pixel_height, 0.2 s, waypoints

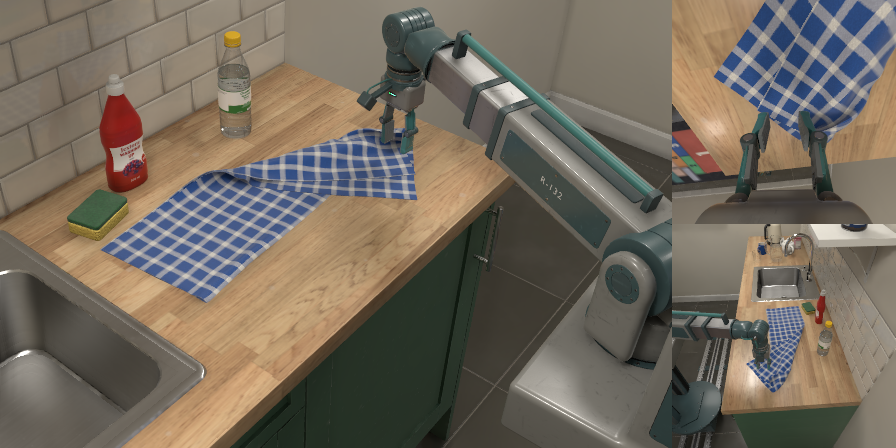R 152 891 1367, 0 100 0, -70 0 71, 37. Base. Camera 1124, 2 63 78, 100 -4 0

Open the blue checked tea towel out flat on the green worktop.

R398143234500488500500 B500500500
